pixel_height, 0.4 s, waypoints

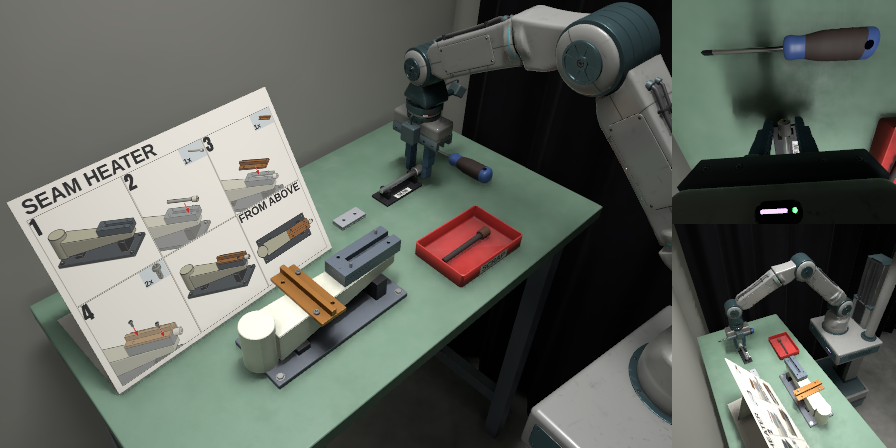R 161 699 980, 1 100 0, 67 0 -74, 31. Camera 730, -1 66 76, 100 1 0

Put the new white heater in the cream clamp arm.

R418166031500501501469
